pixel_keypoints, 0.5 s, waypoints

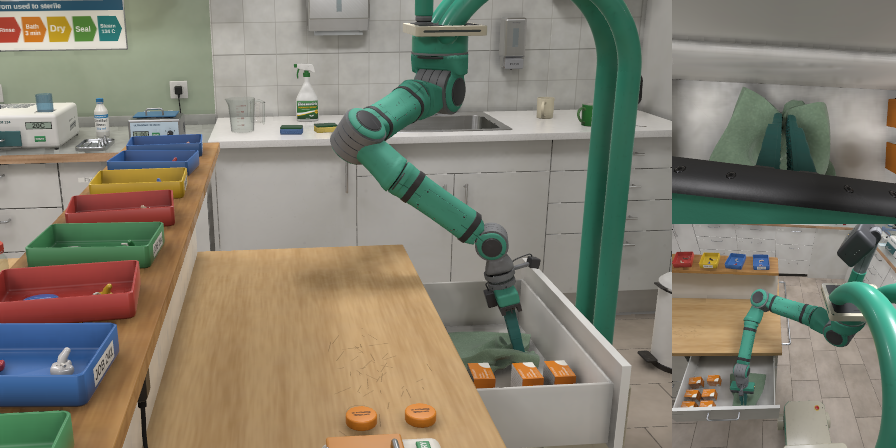R 431 292 1806, 28 92 27, -2 29 -96, 8. Camera 1507, -1 -96 -29

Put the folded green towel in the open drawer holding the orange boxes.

R668608498678672497680678500
